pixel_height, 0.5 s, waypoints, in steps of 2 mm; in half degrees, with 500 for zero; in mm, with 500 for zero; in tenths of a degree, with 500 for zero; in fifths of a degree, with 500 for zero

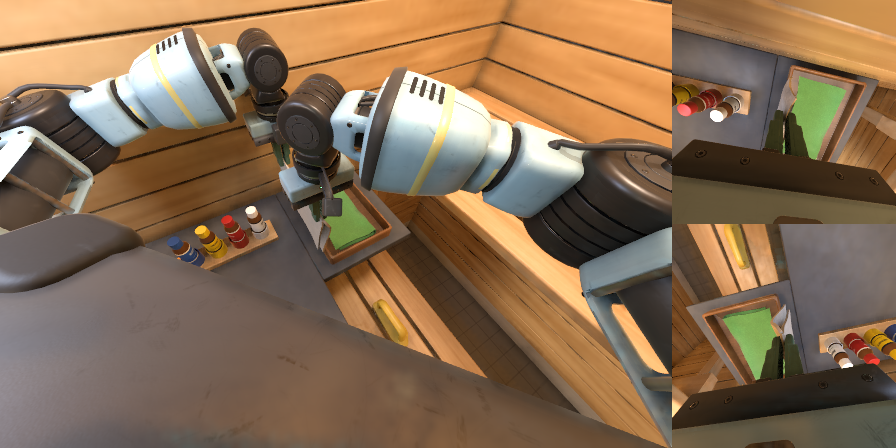R -33 352 277, -4 100 7, -87 0 -49, 5. L -128 351 443, -3 100 7, 87 0 49, 5. Base. Head 20 54. Camera 1336, 0 81 58, 100 0 0

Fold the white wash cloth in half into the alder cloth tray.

R314216482501500501495 L280163483501500501499 B500500500
